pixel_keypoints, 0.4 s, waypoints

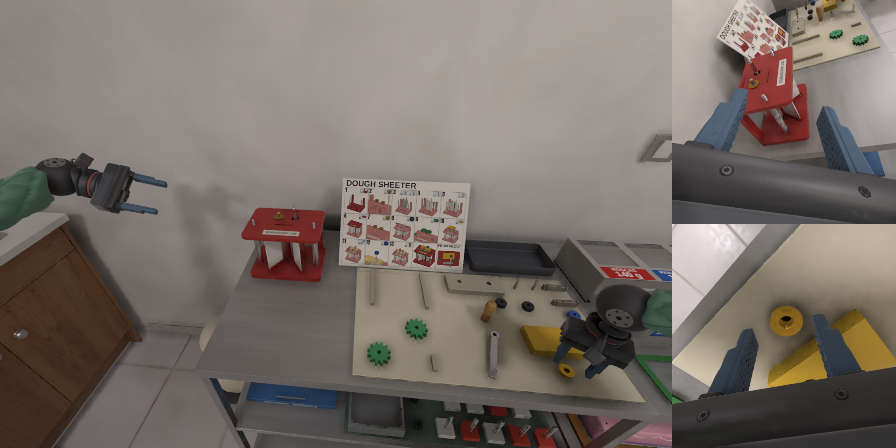R 555 328 672, 0 81 58, -82 -34 47, 52. L -454 -68 729, 95 20 24, -11 93 -35, 65. Base. Camera 1570, 0 -81 -59

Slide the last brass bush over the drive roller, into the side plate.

R759665505750722505715696505 L267442500316481500327437500
